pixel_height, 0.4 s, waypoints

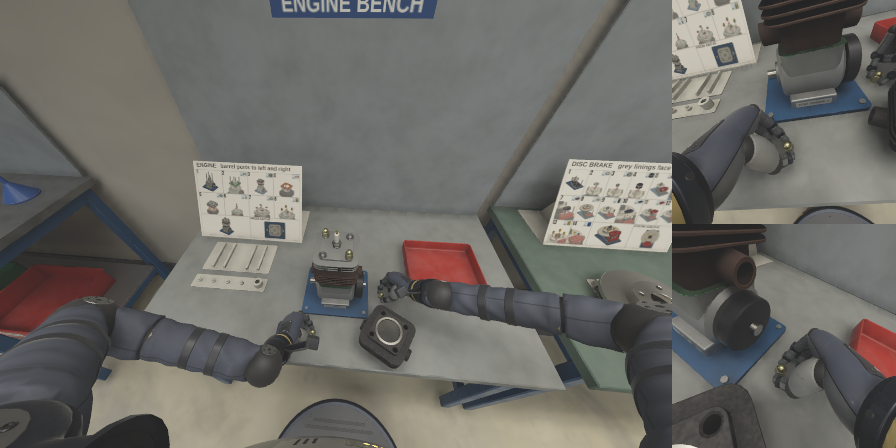R 151 691 347, -40 91 -8, -18 0 98, 5, tips 16 33 124, 17 61 126, 7 45 63, -10 43 56, -22 42 51. L -71 690 231, 41 91 8, 18 0 -98, 6, tips 15 -32 124, 15 -61 125, 7 -45 62, -10 -43 56, -22 -42 51. Base. Head 5 46. Camera 706, 0 72 70, 100 0 0

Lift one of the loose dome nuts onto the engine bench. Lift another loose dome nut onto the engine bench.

R381294022500500500508t499494500i500504500m500500500r500500500l500500500 L310330023500500500508t500506500i500495500m500501504r500501503l500501503 B500500500
